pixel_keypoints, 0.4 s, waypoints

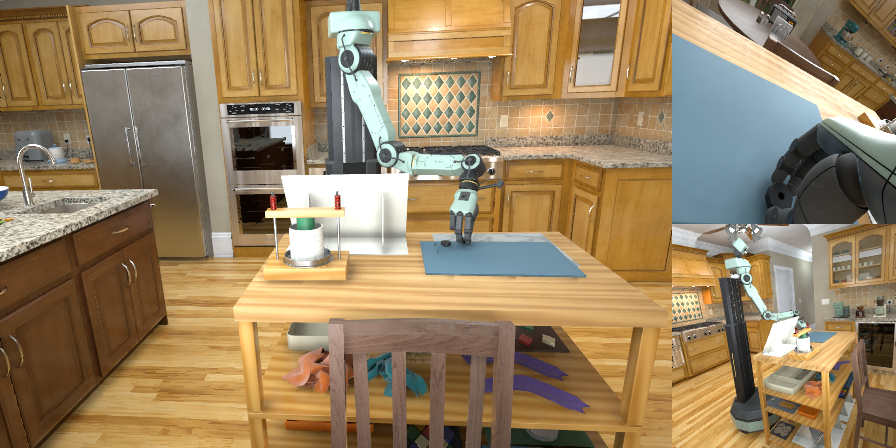R 450 47 1509, 4 96 27, -53 25 -81, 24, tips 20 36 148, 31 79 150, 7 78 149, -14 48 76. Base. Camera 496, -3 -96 -27

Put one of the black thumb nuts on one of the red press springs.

R624454483623504480621507486t501517495i498489497m500491497r500501495 B500500500
